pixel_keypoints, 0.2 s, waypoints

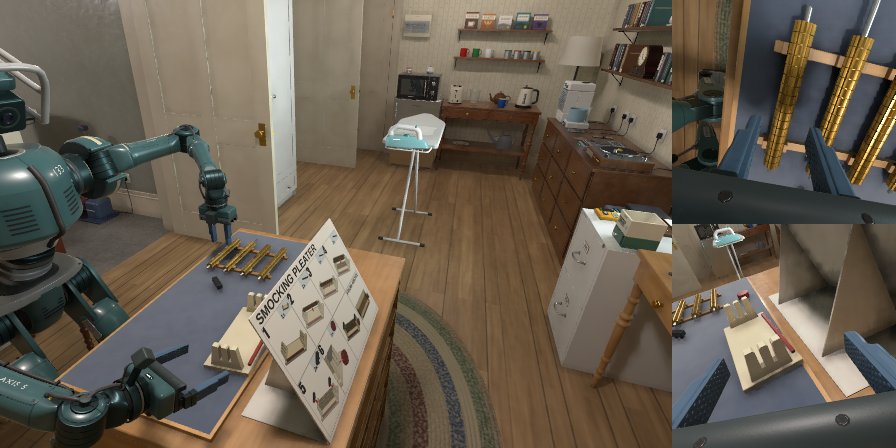R -259 268 732, 54 -10 83, 82 28 -50, 110. L -377 51 1252, -2 89 45, 95 16 -27, 43. Base. Camera 1534, 2 -89 -45

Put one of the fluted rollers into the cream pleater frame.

R305749500346684500388731499 L384491524397541523380536523 B500501500
